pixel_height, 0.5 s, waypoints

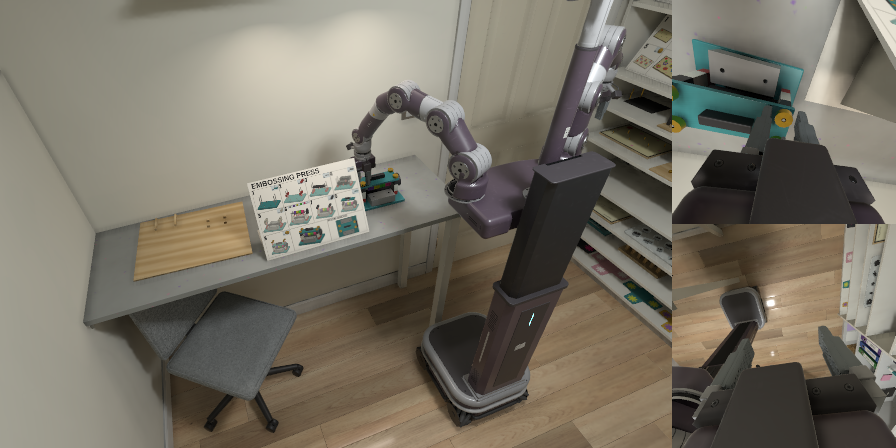R 946 765 1476, 1 100 0, 94 -1 34, 94. L 62 978 1416, 0 100 0, -92 0 -39, 35. Base. Camera 1094, -3 65 76, 100 5 0

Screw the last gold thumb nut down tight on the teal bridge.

R587118329 L362181116500494500496 B500500500
